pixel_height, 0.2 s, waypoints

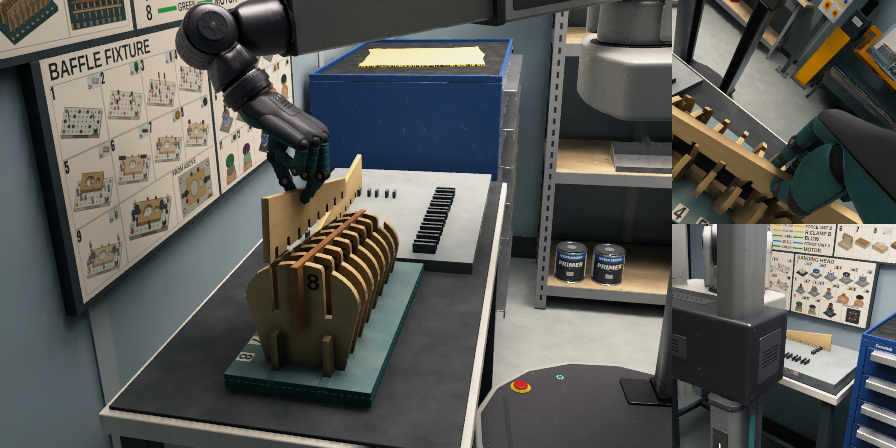R -55 299 901, -1 100 1, 97 1 -25, 3, tips 12 36 122, 23 55 121, 2 54 122, -8 28 64, -17 31 57. Base. Camera 518, -1 36 93, 100 4 0

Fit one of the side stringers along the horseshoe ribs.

R302193215500500500497t503525488i498490496m503485492r500500499l501500501 B500500500
